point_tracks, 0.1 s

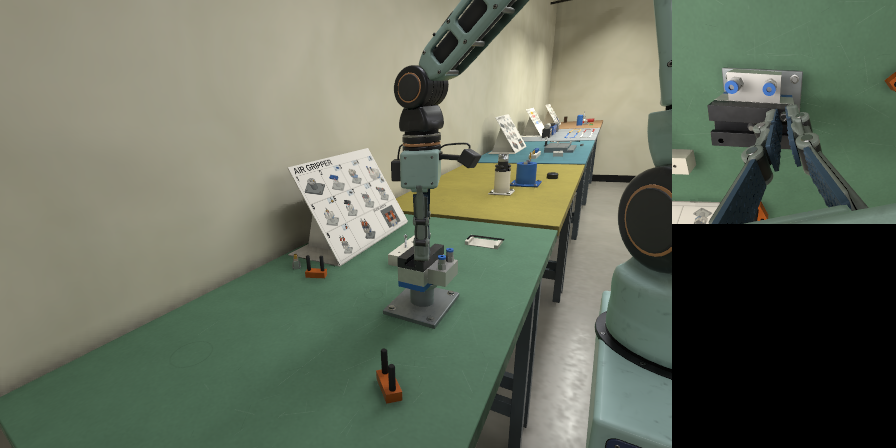R 160 44 672, 8 95 30, -32 31 -90, 9. Base. Camera 400, -8 -95 -30
0: (420.8, 183.2, 0.636)
1: (422.0, 244.0, 0.685)
2: (420.4, 249.7, 0.659)
base: (0.000, 0.000, 0.000)

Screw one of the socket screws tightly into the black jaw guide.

0: (421.3, 183.8, 0.637)
1: (422.8, 243.3, 0.691)
2: (420.6, 251.6, 0.653)
